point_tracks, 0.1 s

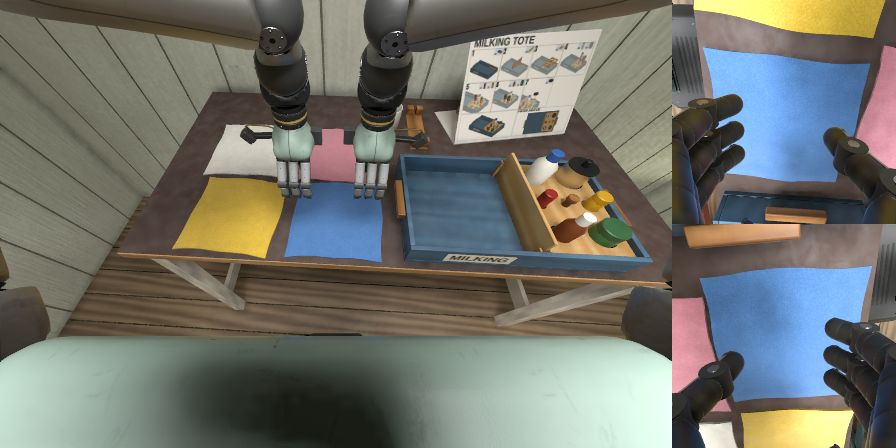R 72 -101 541, 0 54 84, -6 84 -54, 63, tips 0 -41 144, 23 40 146, 0 39 146, -23 40 146. L -80 -103 539, -1 54 84, 6 -84 54, 63, tips 0 41 145, 23 -40 146, 0 -40 147, -23 -39 146. Base. Head 0 58. Camera 1366, 0 -53 -85
0: (373.7, 133.6, 0.440)
1: (366.2, 165.9, 0.563)
2: (366.8, 192.7, 0.518)
3: (0.000, -0.041, 0.144)
4: (0.023, 0.040, 0.146)
5: (0.000, 0.039, 0.146)
6: (-0.023, 0.040, 0.146)
10: (292.1, 132.2, 0.438)
11: (302.1, 164.9, 0.562)
12: (297.1, 191.7, 0.517)
13: (0.000, 0.041, 0.145)
14: (0.023, -0.040, 0.146)
15: (0.000, -0.040, 0.147)
16: (-0.023, -0.039, 0.146)
base: (0.000, 0.000, 0.000)
head: (-0.001, 1.014)

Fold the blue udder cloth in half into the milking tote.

0: (370.7, 154.7, 0.478)
1: (364.2, 180.5, 0.602)
2: (364.6, 206.9, 0.557)
3: (0.000, -0.042, 0.144)
5: (0.000, 0.039, 0.147)
10: (296.5, 152.3, 0.481)
11: (304.9, 178.4, 0.604)
12: (300.5, 204.5, 0.559)
14: (0.023, -0.040, 0.147)
15: (0.000, -0.039, 0.147)
16: (-0.023, -0.040, 0.146)
